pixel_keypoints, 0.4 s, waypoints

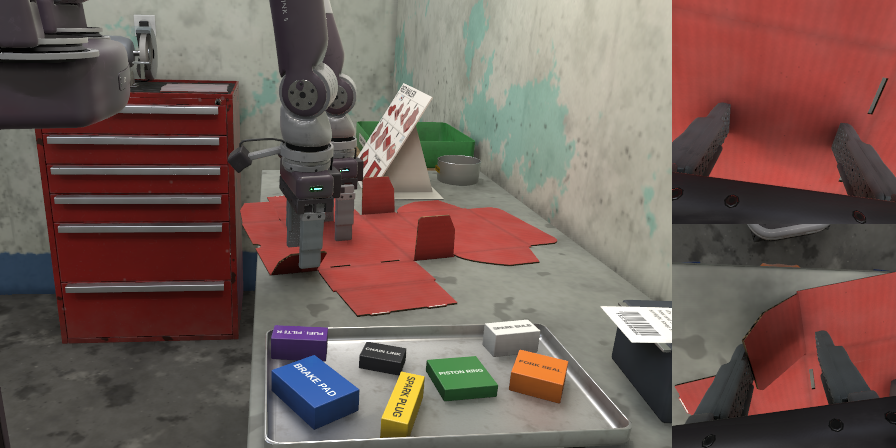R -46 34 862, -6 91 41, -32 -40 86, 56. L -3 -1 1074, -2 95 32, -30 -31 90, 93. Base. Camera 358, 3 -95 -32

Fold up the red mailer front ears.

R468396506471533515457498508 L498404502487489504507521500 B500500500
